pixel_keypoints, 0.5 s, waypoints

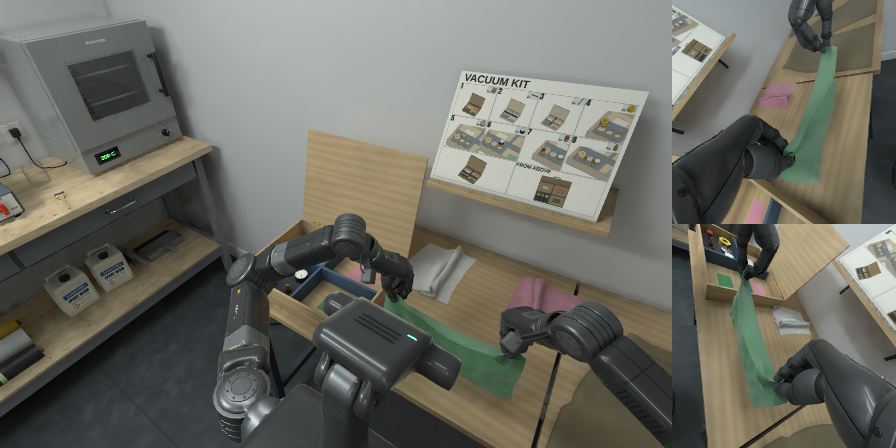R 355 256 754, 6 80 60, -16 -59 79, 0, tips 15 39 125, 22 52 126, 4 51 126, -12 47 121, -28 49 110. L 142 174 885, 5 80 60, -99 14 -10, 0, tips 17 -43 125, 21 -57 125, 5 -50 127, -13 -47 122, -27 -49 109. Base. Camera 903, -6 -80 -60

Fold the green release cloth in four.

R683640539672701535667688534t504535482i497479490m501490495r500500500l500500500 L562563533556617530564615530t501478491i499510496m500508496l500500500 B500500500
